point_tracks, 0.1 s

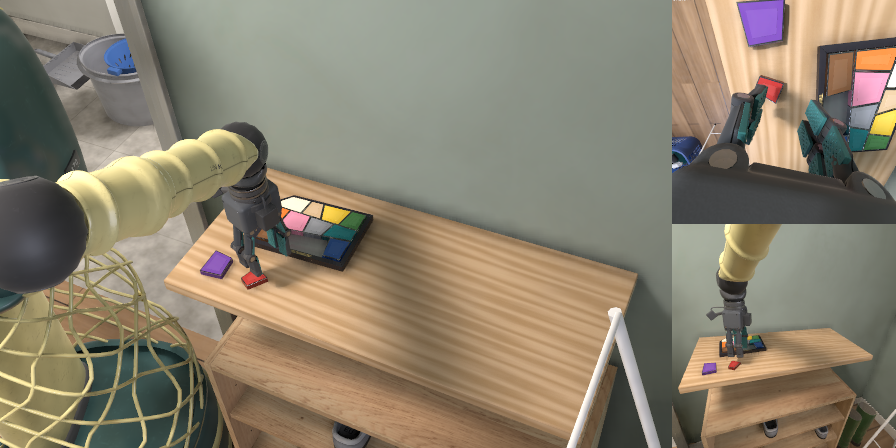R -124 48 1404, 10 70 71, 73 -53 42, 52. Base. Camera 1076, -10 -70 -71
0: (251.0, 201.0, 1.320)
1: (247.0, 262.5, 1.389)
2: (279.2, 239.5, 1.420)
base: (0.000, 0.000, 0.000)

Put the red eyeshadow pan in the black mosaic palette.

0: (238.8, 210.7, 1.327)
1: (234.4, 270.3, 1.398)
2: (268.8, 249.2, 1.425)
